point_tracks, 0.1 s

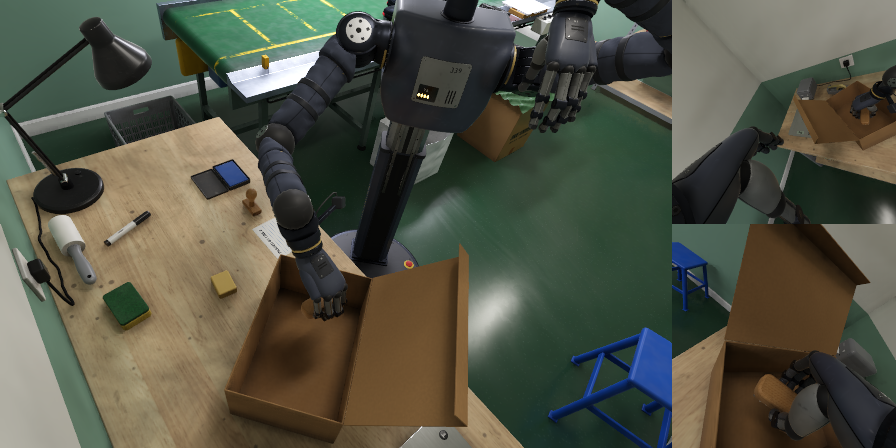R -22 157 828, -13 64 75, 66 62 -42, 31, tips 15 23 124, 20 69 125, 4 69 125, -13 68 121, -28 66 110. L 331 -205 674, -13 65 75, 12 -74 66, 96, tips 15 12 123, 21 -106 124, 4 -106 125, -13 -107 122, -28 -104 102. Camera 870, 13 -65 -75
0: (331.4, 265.9, 0.738)
1: (316.4, 289.9, 0.839)
2: (332.4, 307.0, 0.818)
3: (0.015, 0.023, 0.124)
4: (0.020, 0.069, 0.125)
5: (0.004, 0.069, 0.125)
6: (-0.013, 0.068, 0.121)
7: (-0.028, 0.066, 0.110)
10: (570.3, 30.2, 0.584)
11: (523.2, 84.5, 0.712)
12: (537.6, 121.6, 0.635)
13: (0.015, 0.012, 0.123)
14: (0.021, -0.106, 0.124)
15: (0.004, -0.106, 0.125)
16: (-0.013, -0.107, 0.122)
17: (-0.028, -0.104, 0.102)

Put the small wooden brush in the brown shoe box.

0: (327.6, 281.4, 0.779)
1: (316.0, 305.2, 0.877)
2: (326.7, 317.0, 0.862)
3: (0.014, 0.039, 0.120)
4: (0.021, 0.060, 0.123)
5: (0.004, 0.064, 0.124)
6: (-0.013, 0.066, 0.121)
10: (569.8, 30.0, 0.584)
11: (522.8, 84.3, 0.712)
12: (537.1, 121.3, 0.635)
